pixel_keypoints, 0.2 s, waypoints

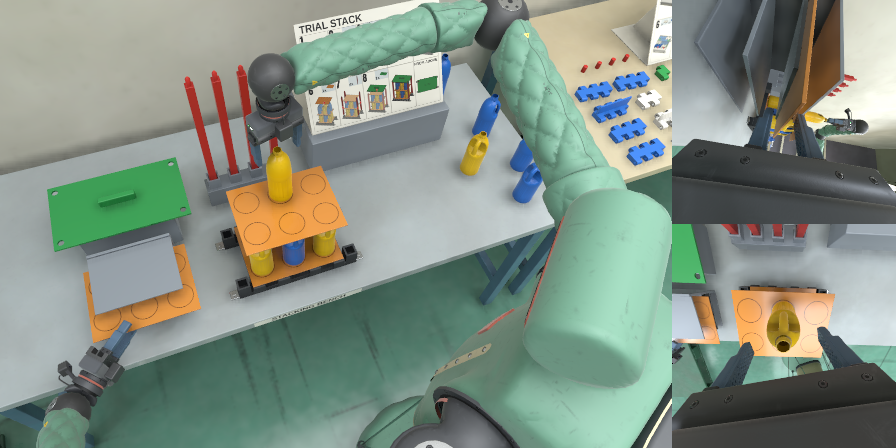R -129 -163 1151, -4 53 85, 81 -48 34, 90. L -486 246 1217, 41 -77 50, 4 -53 -85, 30. Base. Camera 1997, 4 -53 -85

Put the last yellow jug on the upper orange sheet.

R438328495 L260725500 B500500500
